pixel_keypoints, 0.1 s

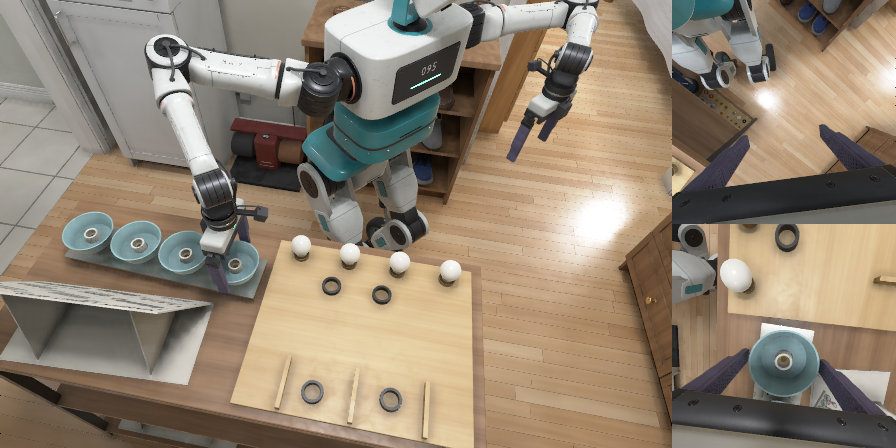R -237 91 997, -3 61 80, -22 77 -60, 128. L 522 -212 1154, -3 61 79, 79 -47 39, 128. Base. Camera 935, 3 -61 -79

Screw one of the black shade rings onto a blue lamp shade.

R390510495
